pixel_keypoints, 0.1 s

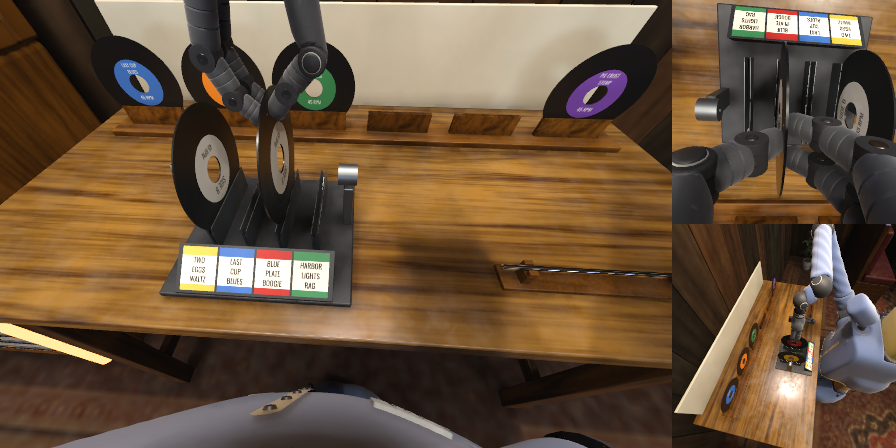R -75 -136 283, -6 64 77, -100 -9 -1, 0, tips 0 -10 175, 15 9 177, -15 9 177. Base. Head 8 50. Camera 1116, 0 -64 -77

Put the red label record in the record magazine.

R413122542443330529425328529t500512495i500491496m500491496
